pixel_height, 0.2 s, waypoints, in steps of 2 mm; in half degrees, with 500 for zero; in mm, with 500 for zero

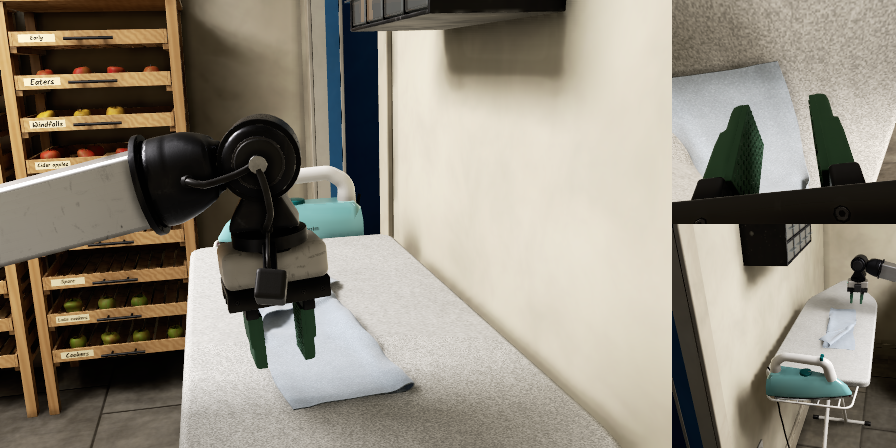R -60 263 598, 6 100 1, -96 6 -27, 35. Camera 1201, -1 23 97, 100 3 0

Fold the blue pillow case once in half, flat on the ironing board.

R282341470498500506500
